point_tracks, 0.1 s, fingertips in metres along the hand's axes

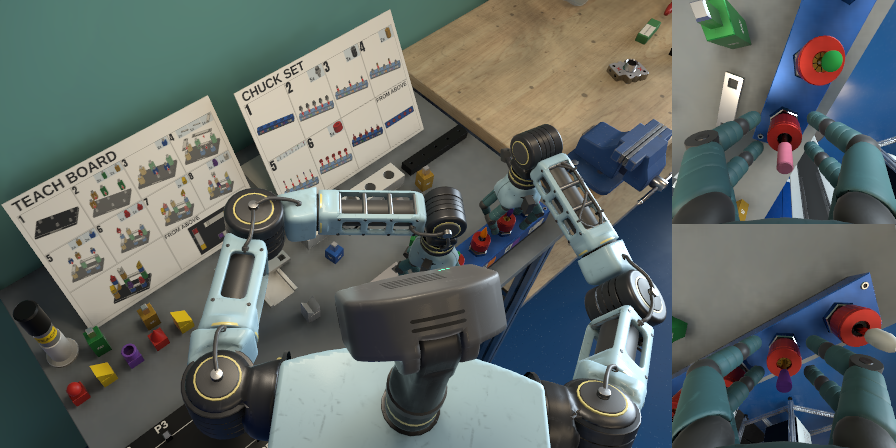R 349 -9 1271, -1 58 82, 98 -16 12, 45, tips 19 -31 131, 19 30 131, -19 30 131, -19 -30 131. L 174 111 1186, -1 58 82, 88 39 -27, 44, tips 19 30 131, 19 -31 131, -19 -30 131, -19 30 131. Base. Camera 1119, 0 -57 -82
0: (520.4, 181.7, 1.173)
1: (490.4, 221.1, 1.267)
2: (520.3, 216.2, 1.275)
3 thumb: (0.019, -0.031, 0.131)
4 index: (0.019, 0.030, 0.131)
5 middle: (-0.019, 0.030, 0.131)
6 ring: (-0.019, -0.030, 0.131)
10: (434.7, 246.5, 1.088)
11: (441.7, 288.0, 1.177)
12: (410.7, 273.9, 1.195)
13 thumb: (0.019, 0.030, 0.131)
14 index: (0.019, -0.031, 0.131)
15 middle: (-0.019, -0.030, 0.131)
16 ring: (-0.019, 0.030, 0.131)
base: (0.000, 0.000, 0.000)

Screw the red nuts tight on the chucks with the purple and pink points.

0: (521.0, 179.9, 1.169)
1: (491.0, 219.6, 1.263)
2: (520.7, 214.7, 1.271)
10: (435.1, 244.8, 1.084)
11: (442.0, 286.5, 1.173)
12: (411.1, 272.5, 1.190)
